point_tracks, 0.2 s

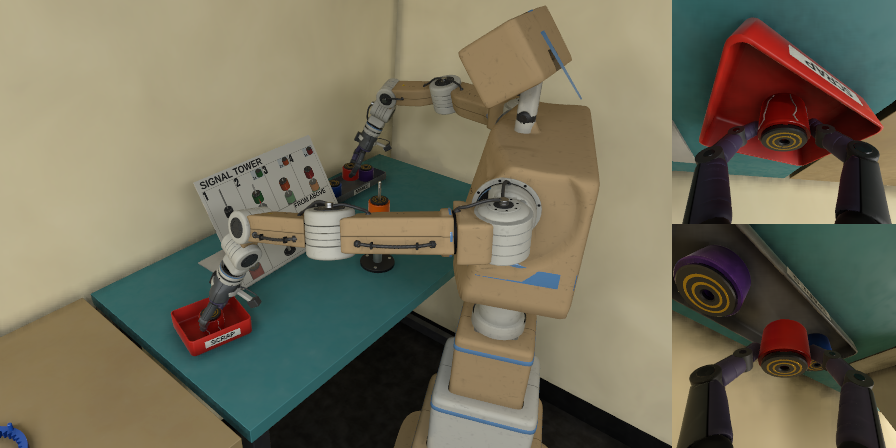R 53 -187 1883, -42 78 46, 0 51 -86, 48, tips 0 -32 146, 0 33 146. L -290 218 1278, -40 70 59, -34 48 -81, 48, tips 0 32 146, 0 -32 146. Base. Camera 871, -1 -86 -51
0: (366.2, 138.9, 1.827)
1: (350.3, 164.5, 1.912)
2: (350.8, 172.9, 1.853)
3: (0.000, -0.032, 0.146)
4: (0.000, 0.033, 0.146)
10: (225.2, 283.4, 1.207)
11: (202.9, 325.5, 1.250)
12: (218.3, 307.5, 1.305)
13: (0.000, 0.032, 0.146)
14: (0.000, -0.032, 0.146)
base: (0.000, 0.000, 0.000)

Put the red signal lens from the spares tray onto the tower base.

0: (368.7, 131.8, 1.778)
1: (352.4, 159.4, 1.856)
2: (352.8, 166.0, 1.810)
3: (0.000, -0.017, 0.143)
4: (0.000, 0.011, 0.141)
10: (225.3, 284.1, 1.208)
11: (204.9, 324.2, 1.257)
12: (217.0, 310.0, 1.300)
13: (0.000, 0.018, 0.142)
14: (0.000, -0.011, 0.141)
